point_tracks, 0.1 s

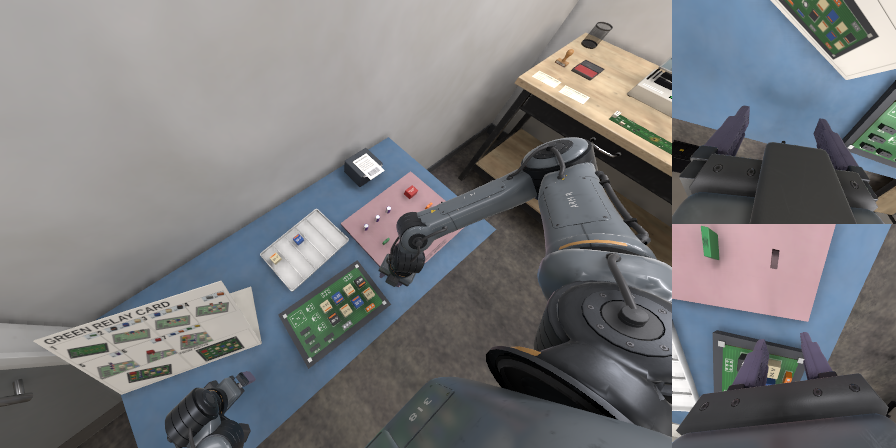R 180 176 802, 0 43 90, 87 45 -22, 46. L -268 450 646, 0 43 90, 68 -66 32, 94. Base. Camera 1738, 0 -44 -90
0: (398.3, 266.7, 0.694)
1: (380.7, 271.7, 0.809)
2: (399.0, 281.8, 0.795)
10: (213.1, 403.8, 0.538)
11: (250.4, 374.7, 0.665)
12: (215.5, 413.0, 0.628)
base: (0.000, 0.000, 0.000)

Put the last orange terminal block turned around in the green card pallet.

0: (411.9, 252.1, 0.714)
1: (394.7, 256.5, 0.833)
2: (409.1, 271.2, 0.811)
10: (213.0, 403.8, 0.539)
11: (250.3, 374.7, 0.665)
12: (215.4, 413.0, 0.628)
